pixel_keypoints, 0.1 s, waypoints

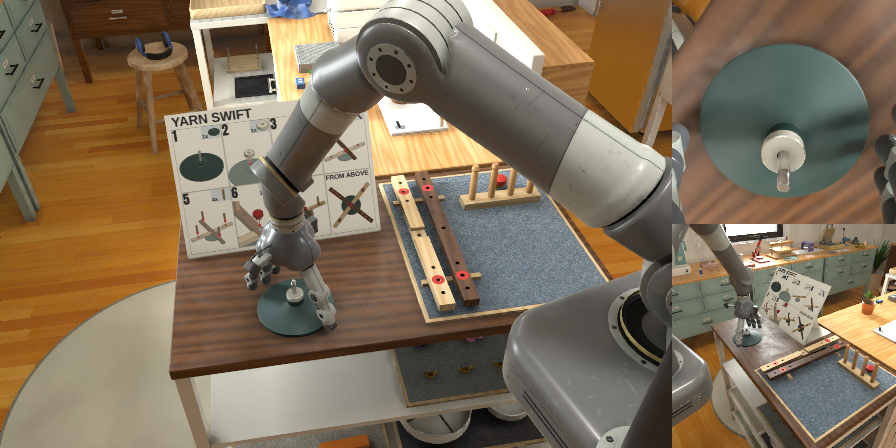R -78 135 1173, 3 78 63, -73 -41 55, 150, tips 0 -89 177, 30 91 178, 0 85 179, -30 91 178. Base. Camera 885, -4 -77 -64

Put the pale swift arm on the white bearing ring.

R453533499492638498428572500t500501498i500495500m500500499r500495500 B501500500
